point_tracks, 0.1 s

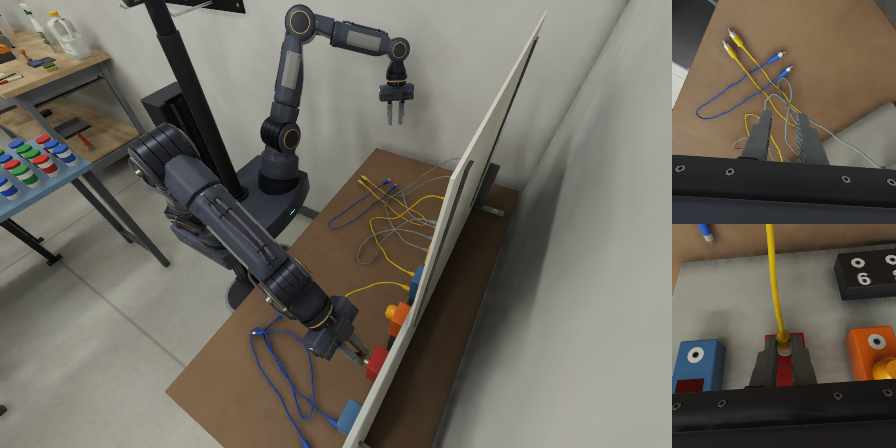R 47 266 614, 60 73 33, 52 -67 53, 13. L 213 -370 1087, 7 85 53, 100 -6 -3, 25. Base. Camera 1652, -6 -65 -76
0: (322.3, 317.1, 0.574)
1: (354.4, 361.4, 0.605)
2: (362.1, 347.0, 0.623)
10: (395.4, 83.7, 1.024)
11: (400.4, 119.6, 1.086)
12: (388.0, 120.5, 1.088)
base: (0.000, 0.000, 0.000)

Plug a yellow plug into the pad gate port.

0: (327.5, 320.0, 0.570)
1: (361.5, 361.7, 0.603)
2: (366.2, 352.8, 0.614)
10: (395.6, 83.8, 1.024)
11: (400.5, 119.7, 1.086)
12: (388.1, 120.6, 1.087)
